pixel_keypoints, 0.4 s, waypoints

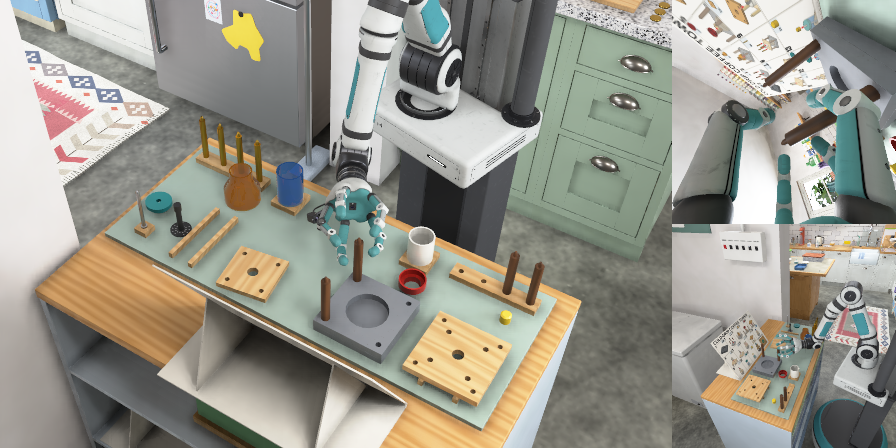R 33 31 1637, 0 71 -71, 100 1 1, 64, tips 0 -31 146, 52 -17 147, 26 36 147, -26 37 147, -73 -24 147. Base. Camera 1333, 2 -70 -71

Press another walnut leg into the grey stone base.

R517398455493462453542463453t500500500i500500500m500500500r500500500l500500500 B500500500
